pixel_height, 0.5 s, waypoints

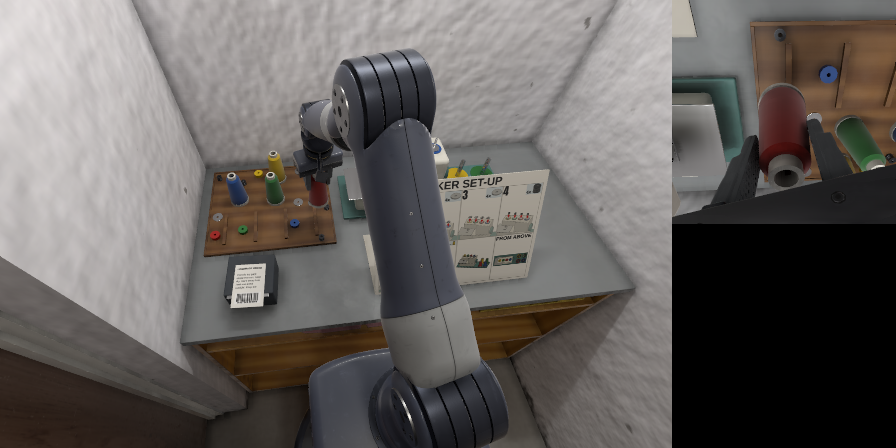R -48 643 603, -6 99 13, -92 0 -39, 44. Base. Head -7 54. Camera 817, 0 81 59, 100 0 0

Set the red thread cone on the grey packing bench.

R328214179499500500490 E500500
